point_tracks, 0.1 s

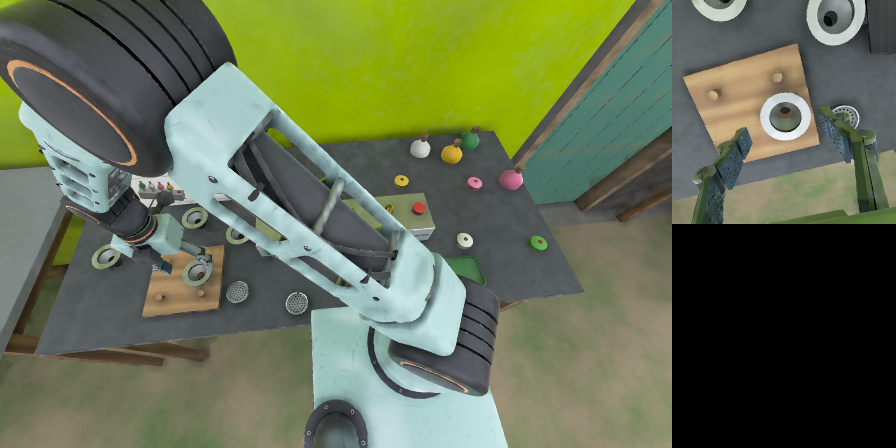R -356 99 663, 1 50 87, 99 -10 5, 88. Base. Head -4 60. Camera 1530, 0 -50 -87
0: (158.1, 242.5, 0.559)
1: (163.2, 266.8, 0.660)
2: (209.1, 262.1, 0.665)
base: (0.000, 0.000, 0.000)
head: (-0.078, 1.050)

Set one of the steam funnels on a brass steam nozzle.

0: (159.2, 242.6, 0.561)
1: (163.7, 266.8, 0.662)
2: (209.6, 262.2, 0.668)
